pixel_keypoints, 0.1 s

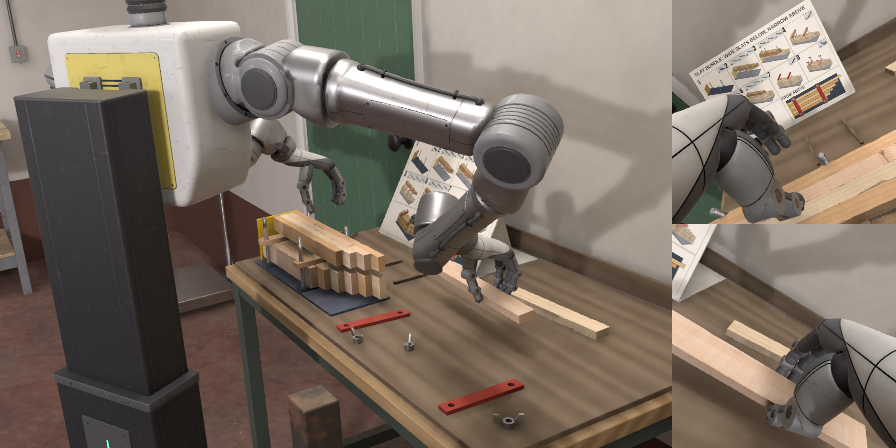R 296 130 1539, 13 88 45, 89 -31 35, 30, tips 15 28 134, 24 74 135, 6 74 135, -11 74 131. L -24 -48 1834, 22 95 23, -85 30 -43, 55, tips 13 -15 134, 24 -86 135, 7 -87 135, -11 -87 131. Base. Camera 716, -8 -95 -31

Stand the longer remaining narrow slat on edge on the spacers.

R616487518621567525634554521t503534488i498481494m500490497r500495498 L509378491495459481525456487t500500500i500500500m500500500r500500500 B500500500
